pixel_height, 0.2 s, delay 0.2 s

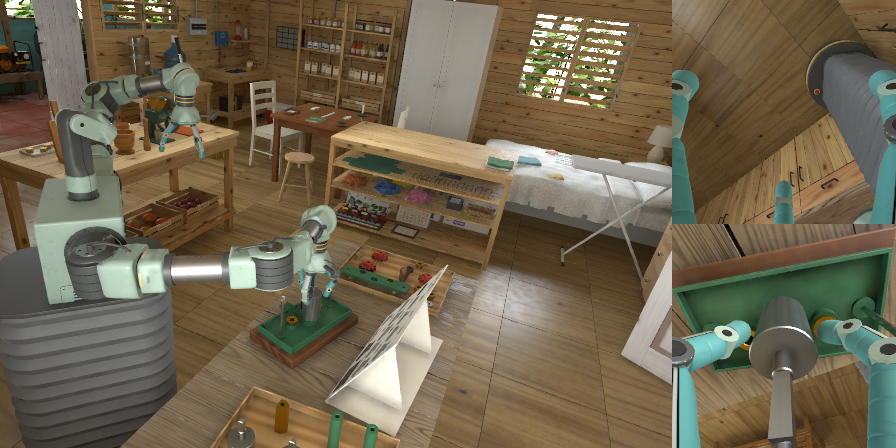R 10 764 1108, 0 100 -1, -99 0 -17, 63, tips 0 -40 146, 35 20 147, -34 20 147. L -470 497 1529, 0 100 0, 78 0 -63, 142, tips 0 82 147, 71 -41 147, -71 -41 147. Base. Camera 910, 5 43 90, 99 -10 0

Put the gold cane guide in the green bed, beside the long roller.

R313276206500502500501t500500500i500500500m500500500 L186147413500500500500 B500500500
